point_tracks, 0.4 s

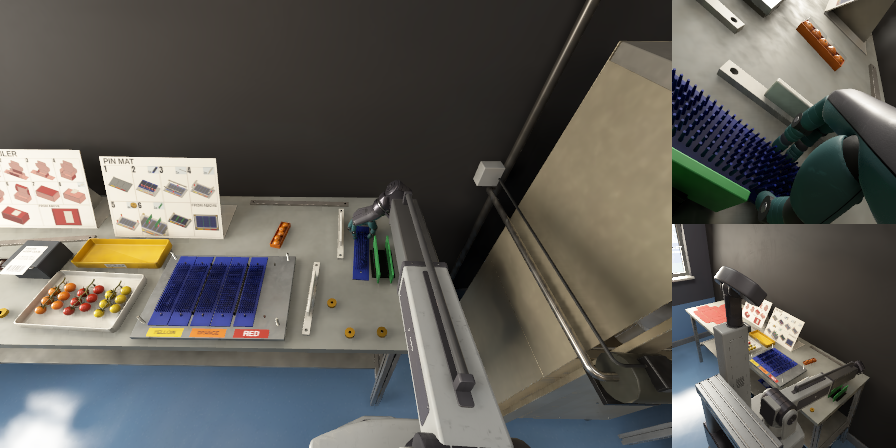R 97 43 1089, 0 70 71, -100 -5 5, 38, tips 15 19 122, 23 72 123, 6 72 123, -8 29 71, -17 31 62. Base. Head 1 46. Camera 832, 0 -70 -72
0: (362.6, 211.2, 1.004)
1: (368.2, 234.7, 1.088)
2: (352.8, 233.9, 1.091)
3: (0.015, 0.019, 0.122)
4: (0.023, 0.072, 0.123)
5: (0.006, 0.072, 0.123)
6: (-0.008, 0.029, 0.071)
7: (-0.017, 0.031, 0.062)
base: (0.000, 0.000, 0.000)
head: (0.025, 0.800)

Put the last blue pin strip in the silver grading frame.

0: (362.7, 208.2, 1.013)
1: (366.3, 231.7, 1.098)
2: (355.0, 231.1, 1.100)
3: (0.016, 0.036, 0.117)
4: (0.022, 0.061, 0.122)
5: (0.006, 0.063, 0.120)
6: (-0.008, 0.028, 0.066)
7: (-0.016, 0.030, 0.058)
head: (0.027, 0.800)
